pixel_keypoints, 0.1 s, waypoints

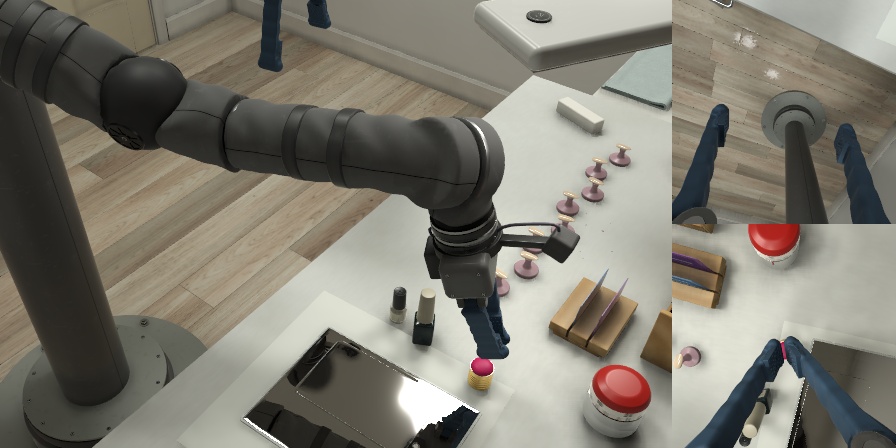R 176 133 796, 29 76 58, -24 64 -73, 3. L -55 -254 972, 0 75 66, -45 59 -67, 124. Camera 703, 0 -75 -66

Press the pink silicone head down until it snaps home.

R611513473636590508628684442 L456116500
